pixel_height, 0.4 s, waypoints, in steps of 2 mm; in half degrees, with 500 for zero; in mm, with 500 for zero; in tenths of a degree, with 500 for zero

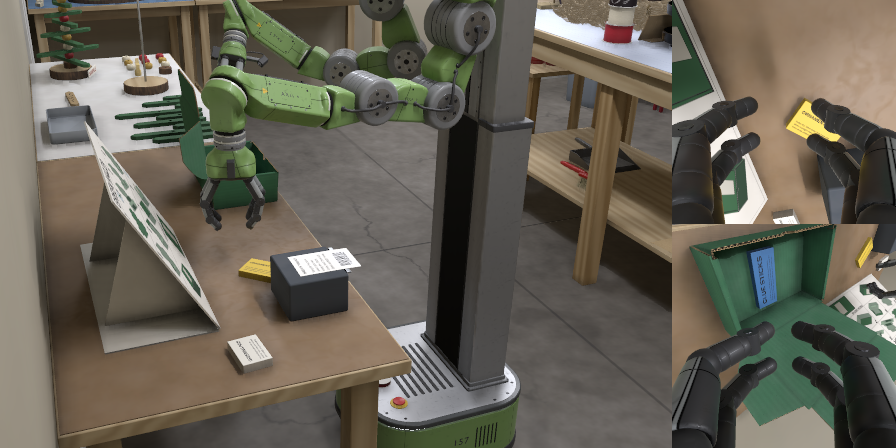R -269 544 1892, -8 71 -70, 24 -67 -70, 14, tips 19 -15 147, 18 15 147, -18 15 147, -18 -15 147. L -195 635 1374, 0 100 0, 99 0 13, 46, tips 19 31 147, 18 -31 147, -18 -30 146, -18 30 147. Base. Camera 1574, 0 42 91, 100 -1 0

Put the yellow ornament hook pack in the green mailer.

R225097515500500500501t500500500i500500500m500499500r500500501 L251224470501414500513t500505500i500494500m500494500r500506500 B500500500
